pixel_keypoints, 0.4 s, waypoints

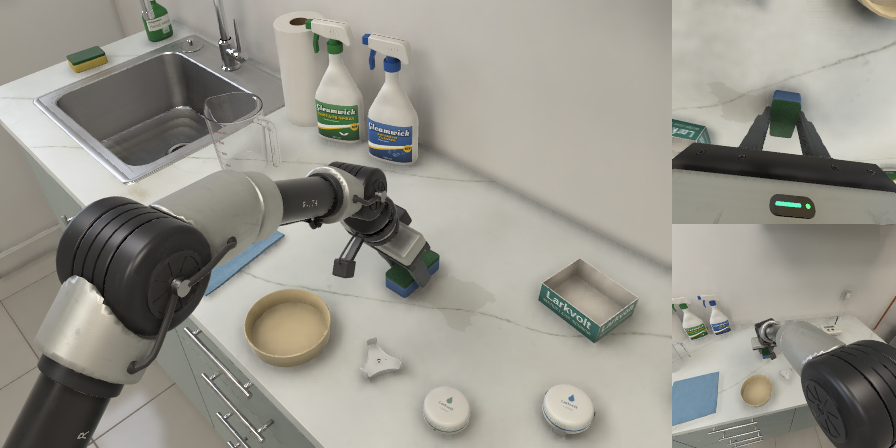R 124 78 1020, 37 44 82, -71 -43 56, 46. Camera 769, -7 -74 -67

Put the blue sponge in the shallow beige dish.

R524508454563570459534544458
